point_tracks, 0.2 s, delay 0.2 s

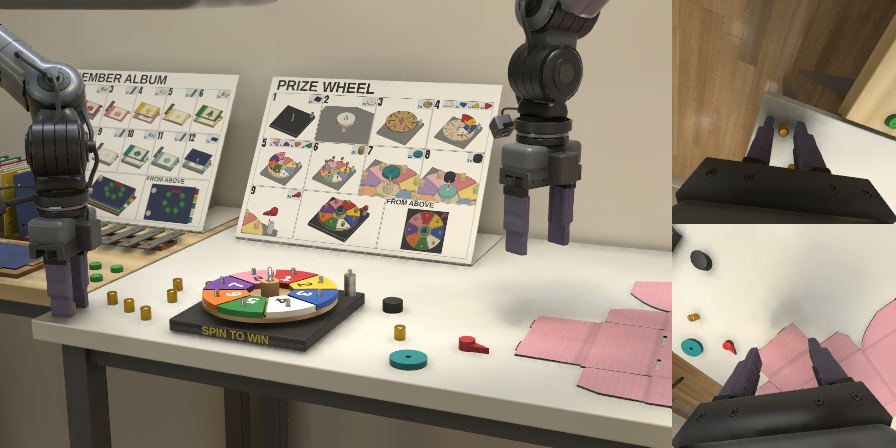R 254 19 1180, 1 97 24, 81 -15 56, 66. L -354 105 1250, 1 97 25, 23 -24 94, 29. Base. Camera 421, -1 -97 -24
0: (541.0, 143.4, 1.151)
1: (512.7, 243.5, 1.156)
2: (560.1, 232.7, 1.204)
10: (61.9, 214.2, 1.220)
11: (78.0, 296.0, 1.273)
12: (59.4, 307.9, 1.226)
base: (0.000, 0.000, 0.000)

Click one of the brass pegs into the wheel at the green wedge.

0: (540.8, 143.3, 1.151)
1: (512.5, 243.4, 1.157)
2: (559.9, 232.5, 1.205)
10: (61.9, 214.8, 1.220)
11: (72.7, 300.0, 1.259)
12: (64.9, 304.9, 1.240)
